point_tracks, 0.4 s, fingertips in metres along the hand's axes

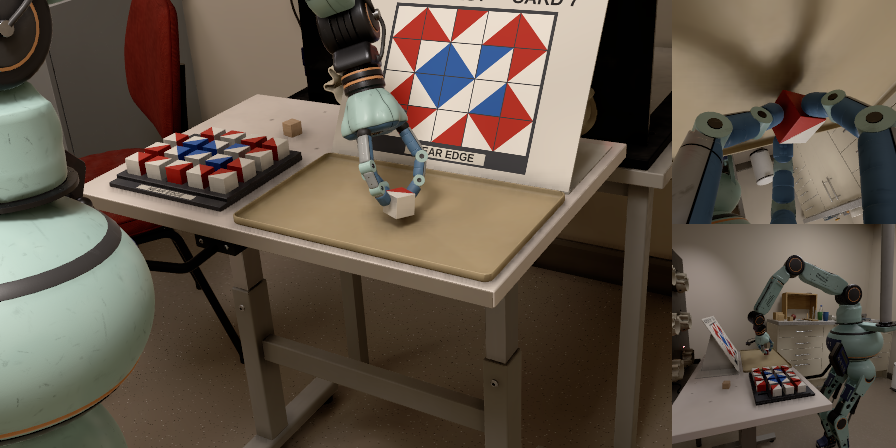R 80 -42 1283, 25 97 -4, 48 -15 -86, 23, tips 0 -9 146, 22 12 146, -22 12 146. Base. Camera 1312, -9 -89 -45
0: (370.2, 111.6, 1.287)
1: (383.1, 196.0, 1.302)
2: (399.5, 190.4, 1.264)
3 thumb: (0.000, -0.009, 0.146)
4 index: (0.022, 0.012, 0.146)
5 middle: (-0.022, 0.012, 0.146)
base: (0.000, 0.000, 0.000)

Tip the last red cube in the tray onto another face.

0: (358.0, 118.7, 1.301)
1: (384.0, 198.5, 1.310)
2: (393.3, 194.2, 1.285)
3 thumb: (0.000, -0.007, 0.144)
4 index: (0.015, 0.011, 0.144)
5 middle: (-0.016, 0.010, 0.144)
